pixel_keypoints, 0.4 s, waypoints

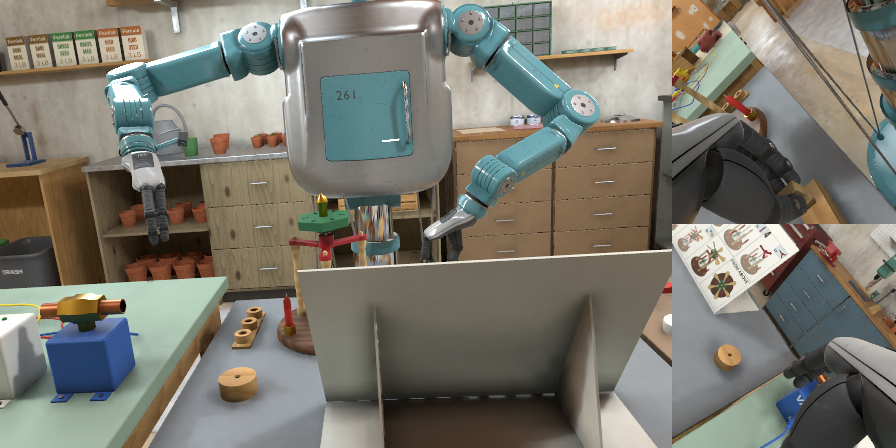R -314 7 993, 8 97 24, 32 21 -93, 96, tips 15 -12 123, 21 106 124, 4 106 125. L 227 97 1185, 8 97 24, 100 -7 -7, 8, tips 15 -36 124, 21 -59 125, 4 -59 125. Base. Camera 469, -8 -97 -25

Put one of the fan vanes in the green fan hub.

Rt500500500i500500500m500500500 L572427450580513454571515446t501491497i500506498m500504499
